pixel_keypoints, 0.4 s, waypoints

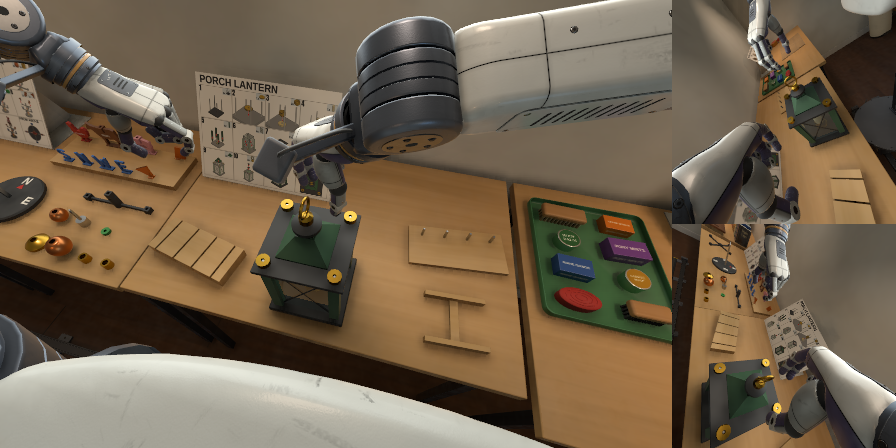R -21 -46 414, 0 57 82, -56 -68 47, 55, tips 15 12 124, 24 82 125, 7 82 125, -10 40 66, -22 39 59. L -293 -119 505, 0 57 82, -100 1 -1, 37, tips 15 -11 113, 15 -82 113, 6 -43 74, -10 -40 66, -22 -39 60. Base. Head 14 55. Camera 1450, 0 -57 -82

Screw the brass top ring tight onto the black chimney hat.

R553335350559491379520430395t500500500i500500500m500500500r500500500l500500500 L290297499313396499348396499t500500500i500500500m500500499r500500500l500500500 B500500500
